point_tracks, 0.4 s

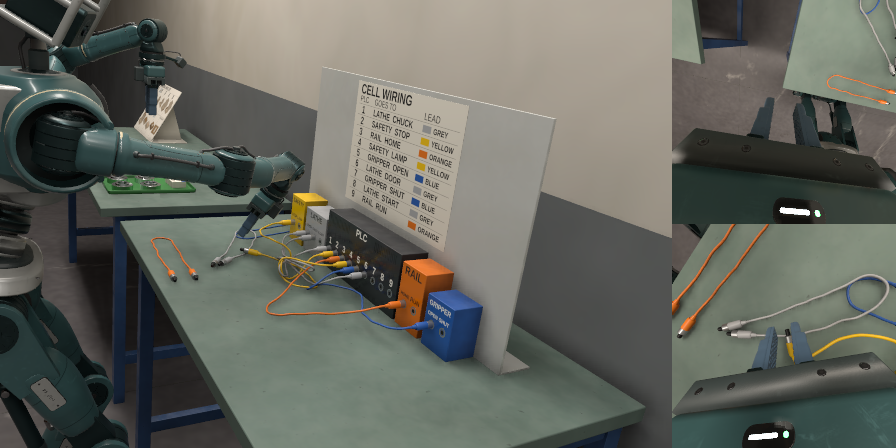R -234 16 1580, -58 75 32, 18 -27 95, 20. L -509 -315 1699, -11 95 29, 47 31 -83, 28. Base. Camera 572, 11 -95 -29
0: (269.2, 193.3, 1.541)
1: (241.1, 231.3, 1.561)
2: (246.2, 226.9, 1.599)
10: (151.1, 64.1, 1.664)
11: (152.0, 110.1, 1.679)
12: (148.2, 107.4, 1.719)
base: (0.000, 0.000, 0.000)

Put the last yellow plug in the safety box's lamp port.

0: (263.8, 208.5, 1.558)
1: (236.1, 246.2, 1.576)
2: (240.7, 241.4, 1.614)
10: (151.1, 64.0, 1.664)
11: (152.0, 110.1, 1.679)
12: (148.2, 107.3, 1.719)
